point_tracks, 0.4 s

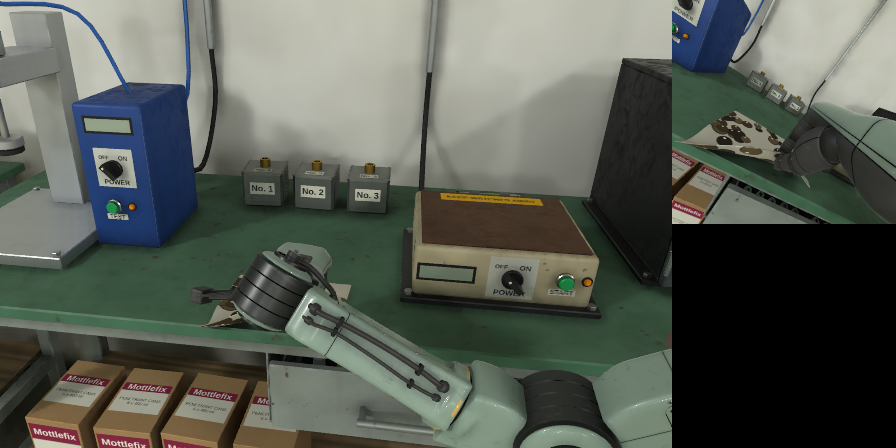R -66 126 829, -1 65 76, 20 -75 64, 0, tips 19 48 150, 22 65 151, 8 54 76, -14 52 68. Camera 1385, 1 -90 -43
0: (288.5, 257.7, 0.737)
1: (291.1, 308.7, 0.822)
2: (294.3, 298.0, 0.835)
3: (0.019, 0.048, 0.150)
4: (0.022, 0.065, 0.151)
5: (0.008, 0.054, 0.076)
6: (-0.014, 0.052, 0.068)

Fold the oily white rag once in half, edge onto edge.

0: (300.7, 217.7, 0.782)
1: (295.5, 284.7, 0.838)
2: (298.9, 277.2, 0.855)
3: (0.020, 0.064, 0.145)
4: (0.024, 0.051, 0.147)
